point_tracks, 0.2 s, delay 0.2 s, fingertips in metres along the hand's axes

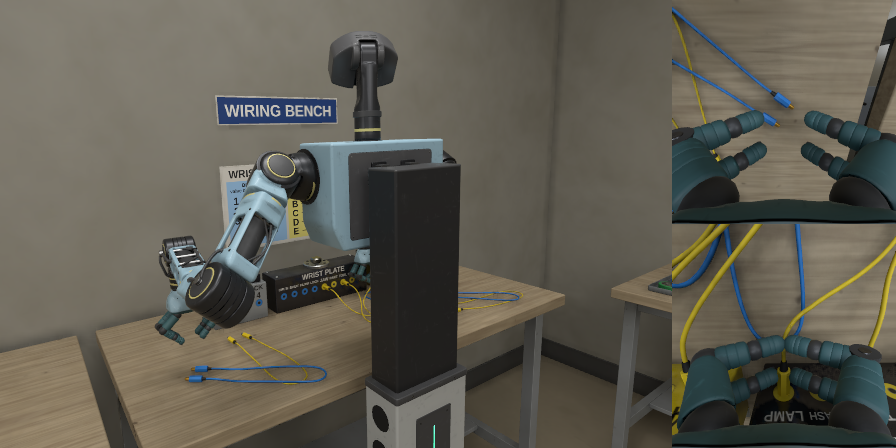R 116 219 1656, 7 99 12, -82 13 -55, 0, tips 19 -7 108, 19 8 108, -19 12 107, -19 -13 108. L -345 281 1082, 8 99 12, -83 13 -55, 34, tips 19 25 110, 19 -25 110, -19 -25 110, -19 25 109. Base. Camera 574, -3 -98 -19
0: (364.8, 250.8, 1.642)
1: (369.1, 282.7, 1.662)
2: (364.7, 283.8, 1.651)
3 thumb: (0.019, -0.007, 0.108)
4 index: (0.019, 0.008, 0.108)
5 middle: (-0.019, 0.012, 0.107)
6 ring: (-0.019, -0.013, 0.108)
10: (183.7, 292.2, 1.068)
11: (178.2, 344.5, 1.068)
12: (201.0, 338.2, 1.097)
13 thumb: (0.019, 0.025, 0.110)
14 index: (0.019, -0.025, 0.110)
15 middle: (-0.019, -0.025, 0.110)
16 ring: (-0.019, 0.025, 0.109)
base: (0.000, 0.000, 0.000)

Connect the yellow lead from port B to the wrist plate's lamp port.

0: (364.7, 250.9, 1.641)
1: (372.8, 281.9, 1.671)
2: (361.0, 284.9, 1.641)
3 thumb: (0.019, -0.026, 0.110)
4 index: (0.019, 0.026, 0.110)
5 middle: (-0.019, 0.027, 0.110)
6 ring: (-0.019, -0.027, 0.110)
10: (183.6, 292.3, 1.067)
11: (178.1, 344.5, 1.067)
12: (201.0, 338.2, 1.097)
16 ring: (-0.019, 0.025, 0.110)
